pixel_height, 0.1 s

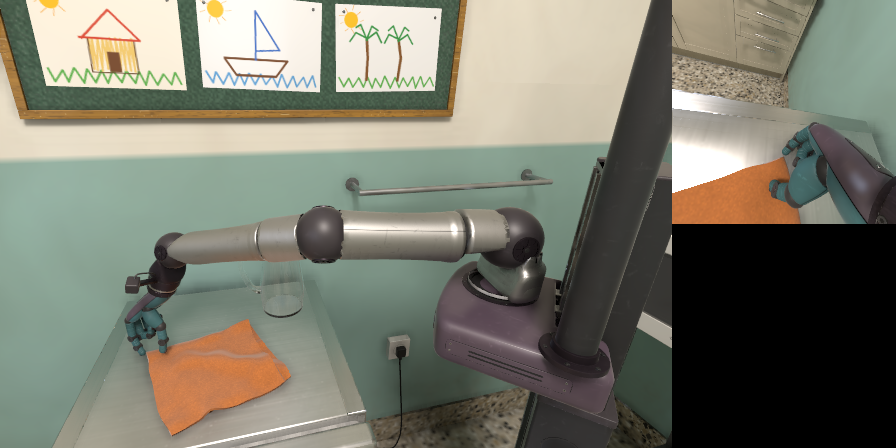R -404 549 639, 23 95 -23, -95 27 17, 25, tips 15 21 125, 14 79 126, 7 44 75, -10 41 65, -21 39 60. Camera 576, 0 36 93, 100 -1 0

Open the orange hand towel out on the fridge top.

R146336056508499513498t500500500i501495499m500500500r500500500l500500500
